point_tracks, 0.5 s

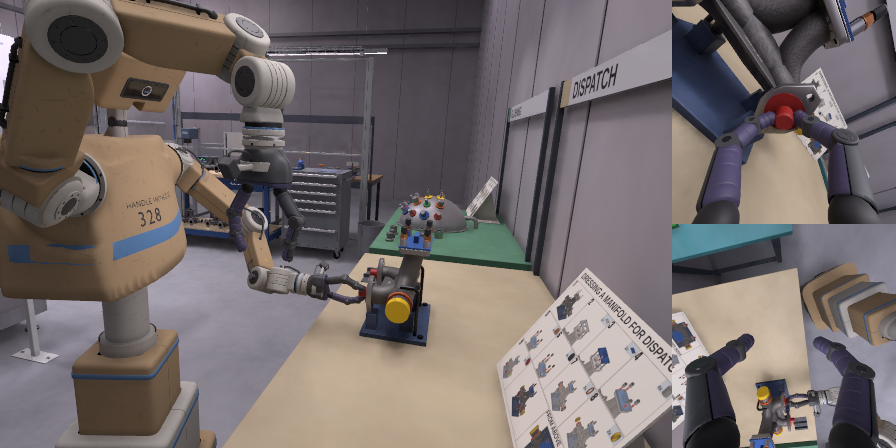R -109 35 612, -4 97 22, -88 -14 46, 70, tips 0 -43 145, 0 43 146. L 67 186 1092, 97 10 -24, -8 -74 -66, 17, tips 0 17 146, 0 -16 146. Base. Camera 523, 4 -98 -22
0: (262.6, 166.6, 0.585)
1: (287.2, 251.3, 0.592)
2: (239.9, 241.5, 0.633)
3: (0.000, -0.043, 0.145)
4: (0.000, 0.043, 0.146)
10: (317.5, 285.5, 1.120)
11: (359.6, 287.2, 1.080)
12: (360.2, 295.9, 1.104)
13: (0.000, 0.017, 0.146)
14: (0.000, -0.016, 0.146)
base: (0.000, 0.000, 0.000)

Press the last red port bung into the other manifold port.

0: (261.6, 166.2, 0.585)
1: (286.4, 250.8, 0.591)
2: (239.0, 241.2, 0.632)
3: (0.000, -0.044, 0.145)
10: (317.4, 285.6, 1.120)
11: (359.5, 285.8, 1.075)
12: (360.2, 297.4, 1.108)
13: (0.000, 0.023, 0.145)
14: (0.000, -0.023, 0.146)
